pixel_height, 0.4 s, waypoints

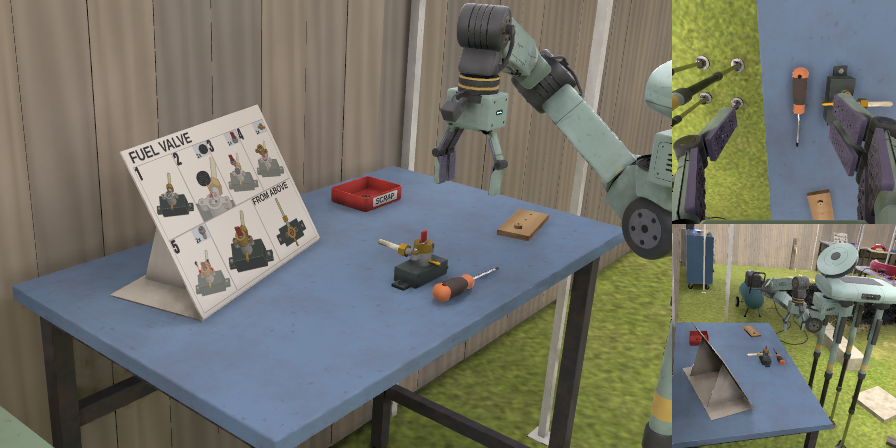R 231 399 1286, 0 100 0, -74 0 67, 84. Base. Camera 631, 1 35 94, 100 -3 0

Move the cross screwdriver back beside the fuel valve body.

done
